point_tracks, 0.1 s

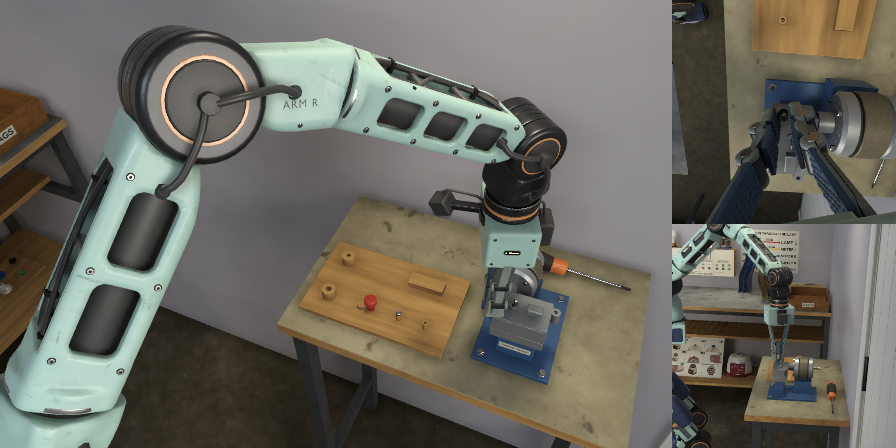R 222 105 799, 9 69 71, 10 -72 69, 13. Base. Camera 773, -8 -70 -71
0: (503.6, 240.0, 0.713)
1: (494.5, 307.3, 0.788)
2: (492.4, 288.3, 0.810)
base: (0.000, 0.000, 0.000)

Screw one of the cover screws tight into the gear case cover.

0: (503.7, 239.5, 0.713)
1: (494.3, 306.9, 0.787)
2: (492.8, 287.9, 0.810)
